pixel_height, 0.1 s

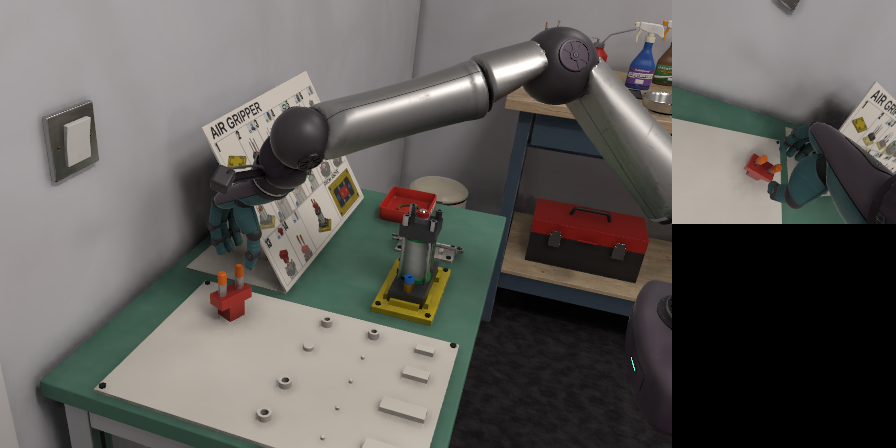R -118 476 819, 1 100 0, -72 1 69, 45, tips 15 17 124, 21 77 126, 4 78 125, -12 78 122, -27 80 109. Base. Camera 588, 3 46 89, 100 -6 0

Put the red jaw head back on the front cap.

R227254107501497501501t500500500i500500500m500500500r500500500l500500501 B500500500
